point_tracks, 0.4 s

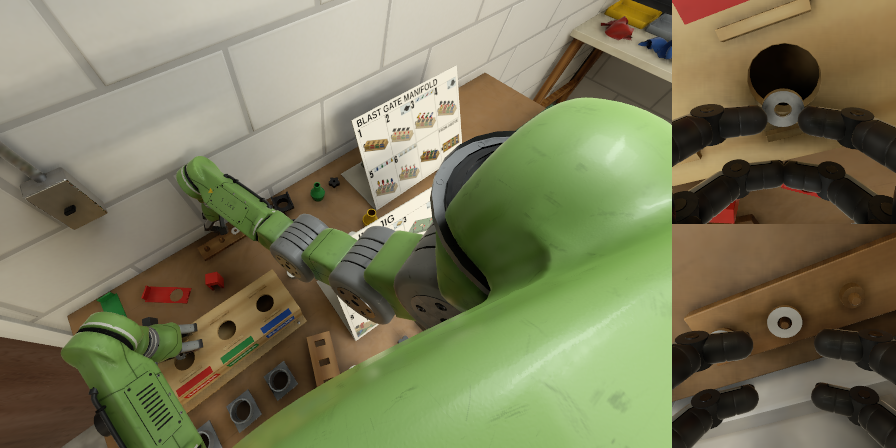R -311 -5 884, -4 39 92, -95 27 -16, 33, tips 19 -24 131, 18 25 131, -18 24 131, -18 -24 131. L -354 273 666, -5 38 92, -95 27 -16, 16, tips 18 15 131, 18 -17 130, -18 -6 130, -18 6 130. Base. Camera 810, 0 -50 -86
0: (218.7, 203.4, 0.773)
1: (240.3, 219.0, 0.888)
2: (222.7, 223.6, 0.880)
3: (0.019, -0.024, 0.131)
4: (0.018, 0.025, 0.131)
5: (-0.018, 0.024, 0.131)
6: (-0.018, -0.024, 0.131)
10: (150.9, 343.2, 0.556)
11: (170.7, 346.1, 0.663)
12: (187.1, 340.7, 0.669)
13: (0.018, 0.015, 0.131)
14: (0.018, -0.017, 0.130)
15: (-0.018, -0.006, 0.130)
16: (-0.018, 0.006, 0.130)
base: (0.000, 0.000, 0.000)

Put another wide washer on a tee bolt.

0: (221.3, 208.2, 0.797)
1: (241.9, 222.7, 0.911)
2: (224.8, 227.3, 0.903)
5: (-0.018, 0.025, 0.131)
10: (150.8, 343.2, 0.556)
11: (174.1, 344.9, 0.665)
12: (183.6, 341.8, 0.668)
13: (0.018, 0.011, 0.129)
14: (0.018, -0.012, 0.128)
15: (-0.018, 0.000, 0.127)
16: (-0.018, 0.000, 0.127)
